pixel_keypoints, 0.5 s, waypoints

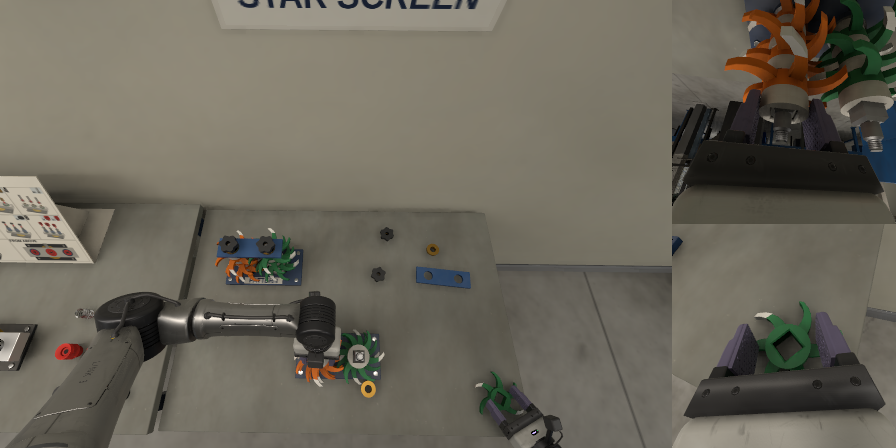R 443 464 760, -37 -56 74, 91 -38 17, 67. L -41 304 668, -2 70 72, 100 7 -3, 51. Base. Head 0 66. Camera 918, 0 -41 -91

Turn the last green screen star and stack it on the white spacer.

R705836503652771503678748503 L481661500495695500469691500 B500500500 E500500
